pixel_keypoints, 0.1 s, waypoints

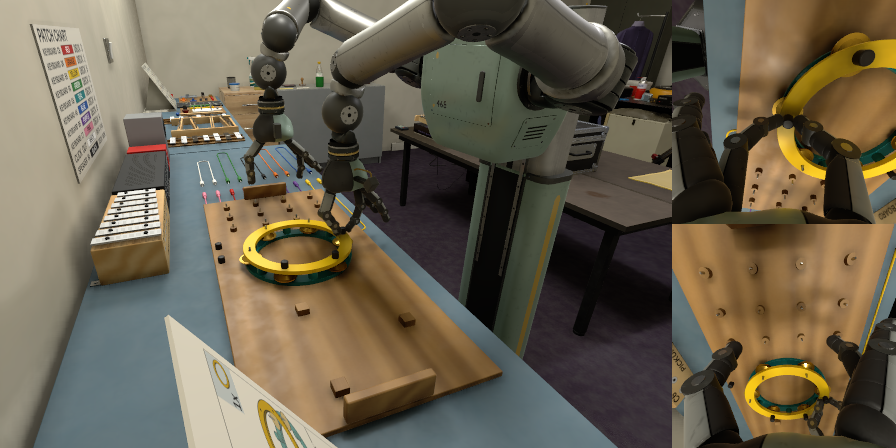R -145 -119 946, 0 90 43, 93 -15 32, 100, tips 0 -60 145, 23 100 131, 0 58 147, -23 103 129. L 19 3 820, 3 90 44, -86 25 -45, 10, tips 0 20 145, 23 -90 138, 0 -8 146, -23 -96 135. Base. Camera 1239, 0 -90 -43

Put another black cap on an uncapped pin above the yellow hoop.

R436351499414430499465421500t500500500i500503497m500500500r500500500 L507419500504503503512499497t500498499i500500500m500502499r500500500
